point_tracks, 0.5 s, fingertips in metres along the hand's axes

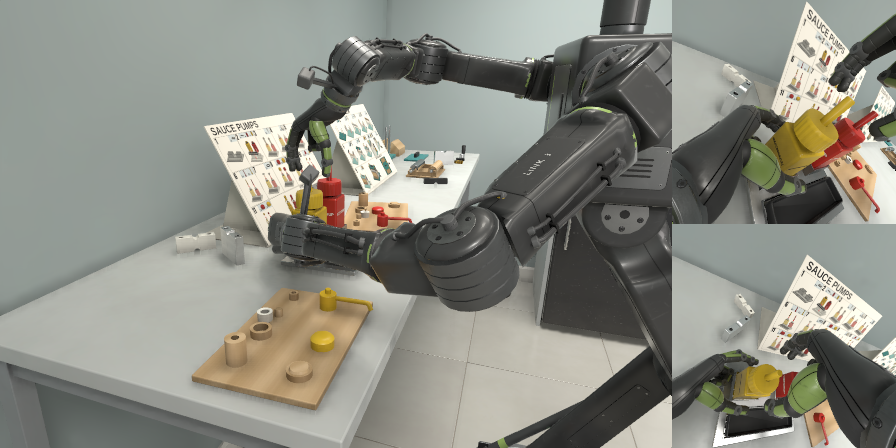R -51 -112 910, 0 95 31, -72 -21 66, 71, tips 15 4 124, 24 90 126, 6 90 125, -10 40 66, -21 39 60. L -58 6 937, 43 5 90, 90 10 -43, 84, tips 15 2 124, 23 -97 126, 6 -97 126, -10 -42 60, -22 -40 55. Base. Camera 372, 0 -95 -31
0: (308.2, 103.6, 0.873)
1: (325.5, 169.4, 0.880)
2: (294.1, 163.3, 0.940)
3 thumb: (0.015, 0.004, 0.124)
4 index: (0.024, 0.090, 0.126)
5 middle: (0.006, 0.090, 0.125)
6 ring: (-0.010, 0.040, 0.066)
7 little: (-0.021, 0.039, 0.060)
10: (274.3, 222.7, 0.828)
11: (329.3, 228.5, 0.915)
12: (284.7, 223.1, 0.959)
13 thumb: (0.015, 0.002, 0.124)
14 index: (0.023, -0.097, 0.126)
15 middle: (0.006, -0.097, 0.126)
16 ring: (-0.010, -0.042, 0.060)
17 little: (-0.022, -0.040, 0.055)
base: (0.000, 0.000, 0.000)

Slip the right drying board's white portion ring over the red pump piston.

0: (317.8, 86.1, 0.904)
1: (333.0, 149.2, 0.917)
2: (304.9, 145.5, 0.965)
3 thumb: (0.015, 0.011, 0.124)
4 index: (0.023, 0.087, 0.126)
5 middle: (0.006, 0.086, 0.125)
7 little: (-0.021, 0.039, 0.058)
10: (253.3, 215.5, 0.767)
11: (314.2, 222.8, 0.853)
12: (267.4, 217.2, 0.897)
13 thumb: (0.015, 0.001, 0.125)
14 index: (0.023, -0.095, 0.126)
15 middle: (0.006, -0.096, 0.126)
16 ring: (-0.010, -0.041, 0.066)
17 little: (-0.021, -0.039, 0.059)
